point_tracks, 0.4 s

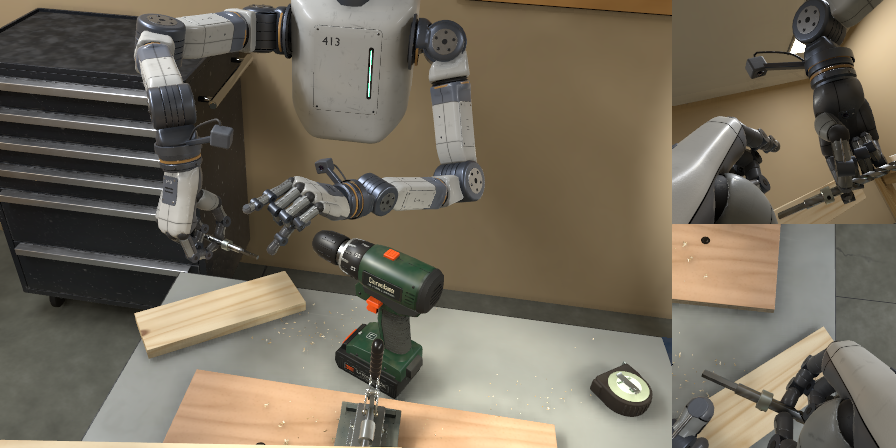R -178 31 990, 45 54 71, -47 82 -32, 0, tips 18 38 105, 19 57 107, 6 45 63, -10 43 56, -22 42 50. L -111 7 973, -75 62 -22, 20 53 82, 72, tips 15 12 123, 16 -105 124, 6 -44 76, -11 -41 70, -21 -38 62. Camera 738, 3 -82 -58
0: (169.3, 198.6, 0.905)
1: (222.3, 237.5, 0.993)
2: (215.4, 248.3, 0.987)
3: (0.018, 0.038, 0.105)
4: (0.019, 0.057, 0.107)
5: (0.006, 0.045, 0.063)
6: (-0.010, 0.043, 0.056)
7: (-0.022, 0.042, 0.050)
10: (321.8, 179.1, 0.999)
11: (270.0, 242.7, 1.010)
12: (252.0, 210.7, 0.935)
13: (0.015, 0.012, 0.123)
14: (0.016, -0.105, 0.124)
15: (0.006, -0.044, 0.076)
16: (-0.011, -0.041, 0.070)
17: (-0.021, -0.038, 0.062)

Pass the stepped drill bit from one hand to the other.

0: (169.3, 198.5, 0.905)
1: (222.4, 237.3, 0.993)
2: (215.3, 248.4, 0.987)
3: (0.018, 0.047, 0.101)
4: (0.021, 0.047, 0.101)
10: (320.7, 179.5, 0.998)
11: (267.6, 240.8, 1.004)
12: (252.3, 213.9, 0.940)
13: (0.015, 0.001, 0.124)
14: (0.016, -0.092, 0.125)
15: (0.006, -0.043, 0.075)
16: (-0.010, -0.040, 0.066)
17: (-0.020, -0.038, 0.060)
